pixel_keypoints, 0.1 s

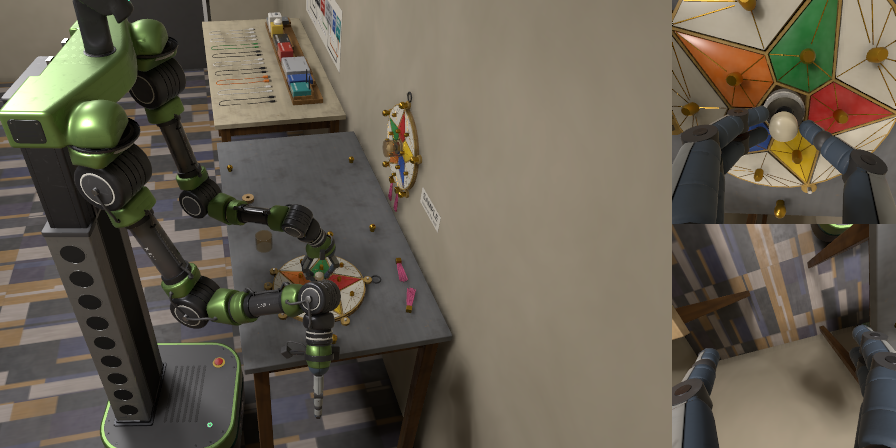R -43 378 1318, -4 76 64, -4 -64 76, 126, tips 0 -75 146, 12 74 147, -12 74 147. L -52 159 1748, -5 77 63, 99 -6 16, 30, tips 0 24 145, 12 -23 146, -12 -23 147. Base. Camera 2110, 4 -77 -64

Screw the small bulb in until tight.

R482690500t500500500i500500500m500500500 L484532500488573500476575500t500500500i500500500m500500500 B500500500
